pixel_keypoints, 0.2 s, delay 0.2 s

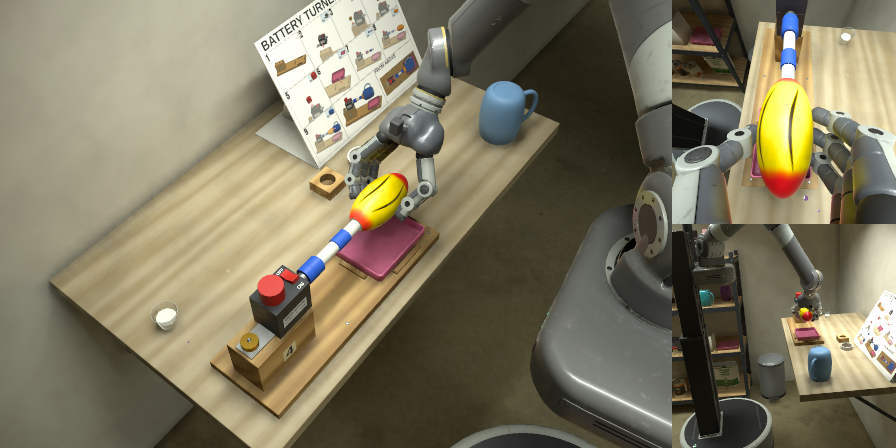R 87 -47 1226, -38 88 27, -79 -46 41, 63, tips 0 -43 175, 30 43 178, 0 43 178, -30 32 177. Base. Camera 1056, -3 -64 -77

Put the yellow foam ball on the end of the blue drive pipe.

R571373498560475500529450495t500519496i500485497m500485498r500497500 B500500500
